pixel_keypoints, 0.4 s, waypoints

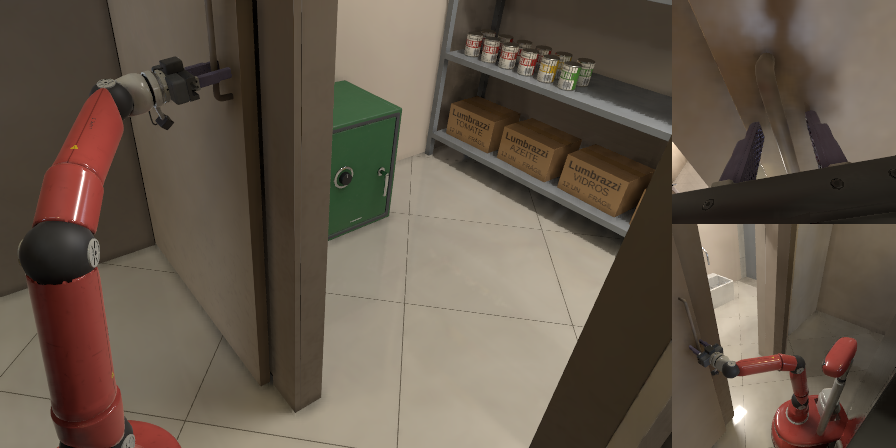R -242 -319 1054, 80 -40 45, -60 -48 64, 45. Camera 1363, 4 -82 -57

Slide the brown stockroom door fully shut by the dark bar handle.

R329293500386271514381267487
